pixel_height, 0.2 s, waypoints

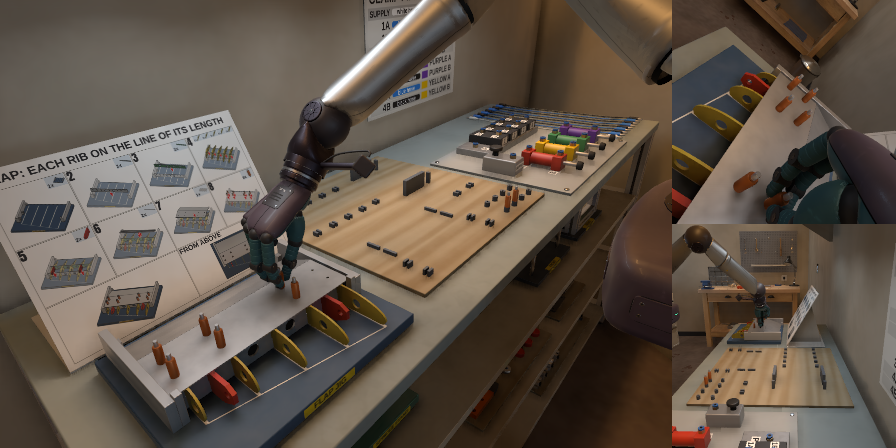R -107 363 551, -7 100 -3, -68 -7 -73, 1, tips 15 39 124, 24 57 125, 6 52 125, -10 43 56, -22 42 51. Base. Camera 444, -3 46 89, 100 7 0

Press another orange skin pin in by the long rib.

R281277076501500499499t503511496i498490496m500498499r501500501l500500500 B500500500
